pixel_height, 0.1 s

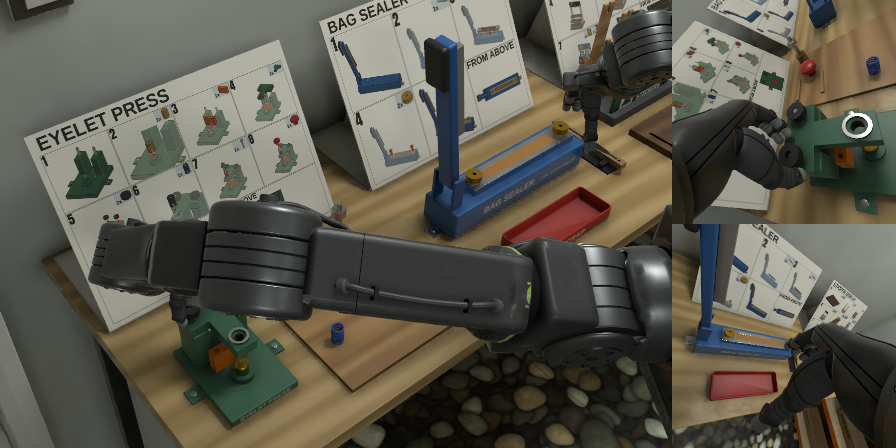R 339 660 909, 0 100 0, -5 0 100, 81, tips 13 -10 103, 18 89 104, 3 89 105, -11 90 102, -24 88 86. L -182 827 727, 0 100 0, -31 0 -95, 40, tips 13 -13 105, 20 -65 106, 5 -65 105, -8 -34 55, -18 -33 50. Base. Camera 939, 1 68 73, 100 -1 0

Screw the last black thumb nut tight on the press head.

R579125279 L190305112500441500499t501501500i500499500m500499500r500500500l500500500 B500500500
